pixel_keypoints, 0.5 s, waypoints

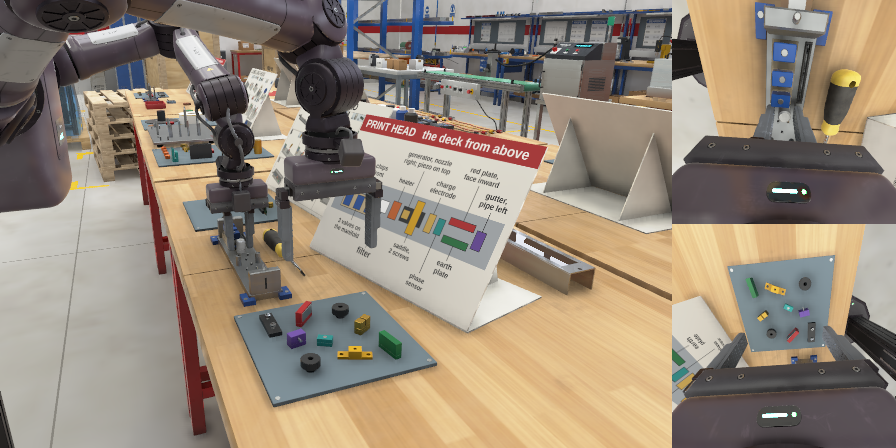R -8 27 727, 0 94 34, -93 13 -35, 110. L -191 36 1069, 0 94 34, 93 -13 35, 26. Base. Camera 1329, 0 -94 -34

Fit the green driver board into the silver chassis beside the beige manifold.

R493399500 L400415496415500496393505496 B500500500
